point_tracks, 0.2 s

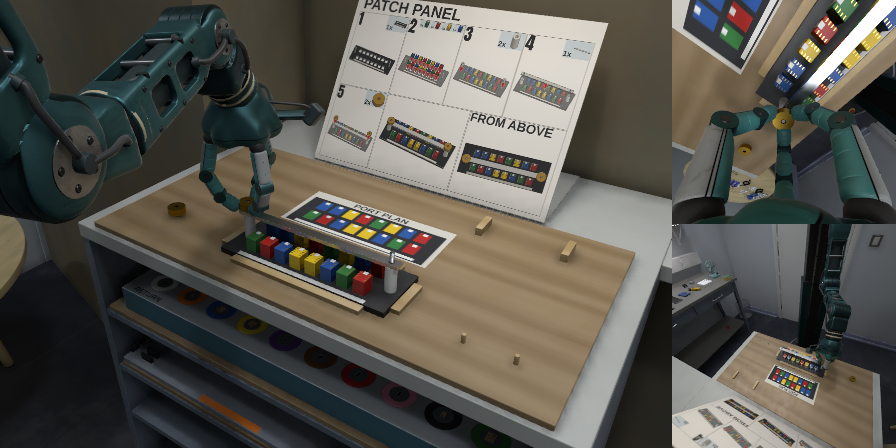R -118 -32 822, 0 86 51, -44 46 -77, 20, tips 0 -19 152, 16 9 151, -16 9 151. Base. Camera 464, 0 -86 -51
0: (240.0, 114.8, 0.760)
1: (255.3, 193.2, 0.837)
2: (238.7, 206.2, 0.806)
3: (0.000, -0.019, 0.152)
4: (0.016, 0.009, 0.151)
5: (-0.016, 0.009, 0.151)
base: (0.000, 0.000, 0.000)

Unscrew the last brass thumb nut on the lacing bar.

0: (239.5, 112.1, 0.757)
1: (256.2, 191.4, 0.833)
2: (236.9, 203.5, 0.804)
3: (0.000, -0.020, 0.152)
4: (0.017, 0.009, 0.151)
5: (-0.017, 0.009, 0.151)
